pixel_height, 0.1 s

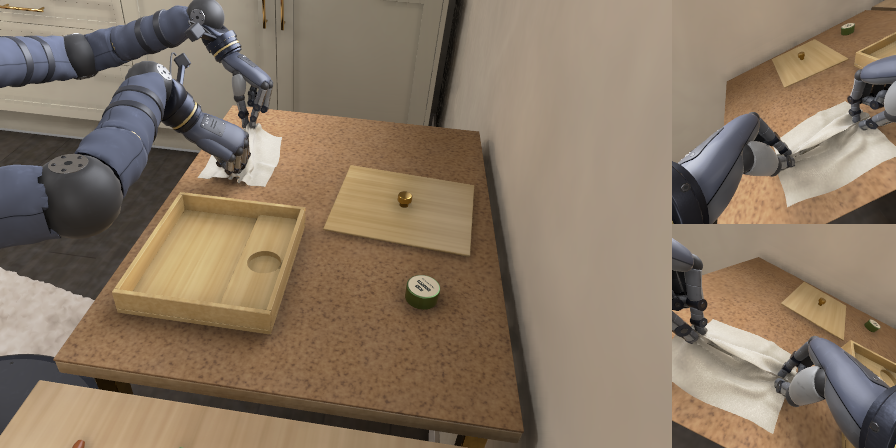R -170 536 867, 3 96 27, 99 0 -11, 0, tips 16 40 123, 16 55 124, 7 45 63, -10 42 56, -22 42 52. L -154 511 1011, -5 96 -27, -99 0 17, 0, tips 15 -37 126, 17 -52 126, 6 -45 64, -10 -43 57, -22 -41 51. Base. Camera 557, 3 61 80, 100 -5 0

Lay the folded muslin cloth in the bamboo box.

R231163030t500503499i501497499m500500501r500500500l500500500 L250119049t501486496i502511496m500500500r500500500l500500500 B500500500
